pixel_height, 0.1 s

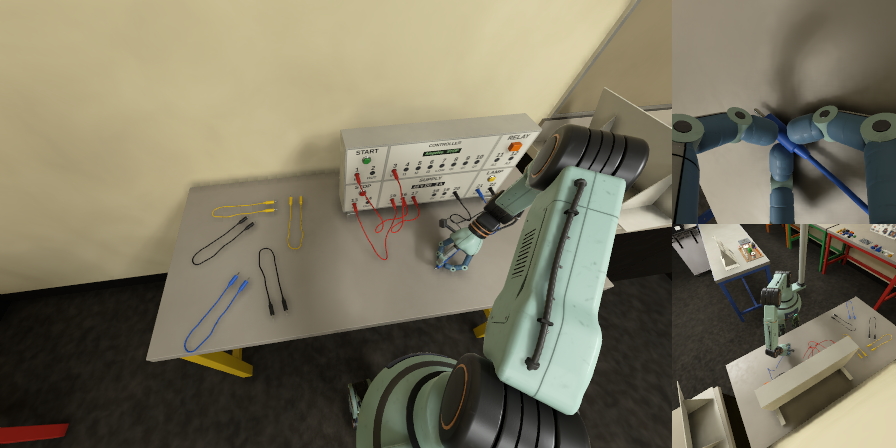R 345 756 379, -50 82 -29, 70 58 42, 11, tips 0 -14 131, 12 5 132, -13 5 132. Base. Head -9 54. Camera 762, 0 81 58, 100 0 0

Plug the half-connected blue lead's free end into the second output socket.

R440264005500500501489t500502499i496500498m504500498 B500500500 E501500
